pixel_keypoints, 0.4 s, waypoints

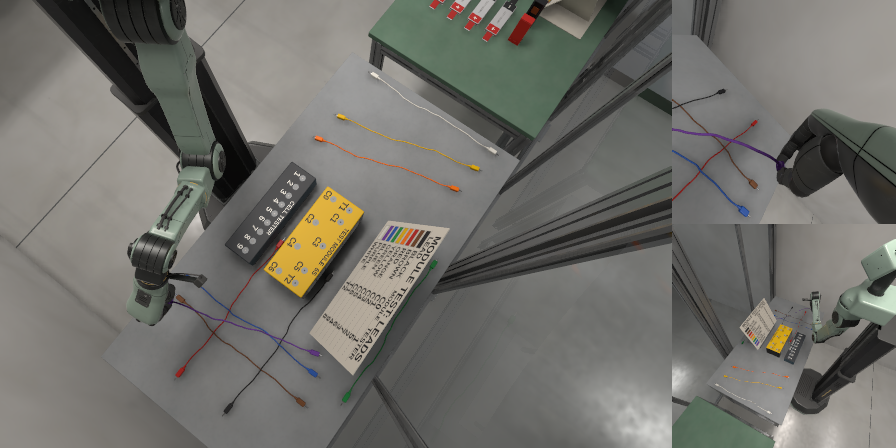R -422 194 1027, -7 8 99, -49 86 -11, 0, tips 13 45 147, 23 68 150, 8 54 76, -14 51 67. Base. Camera 1289, 0 -22 -98

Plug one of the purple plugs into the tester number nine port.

R330577531358578524355588523t514533485i505468484m500499500r500499500 B500500501
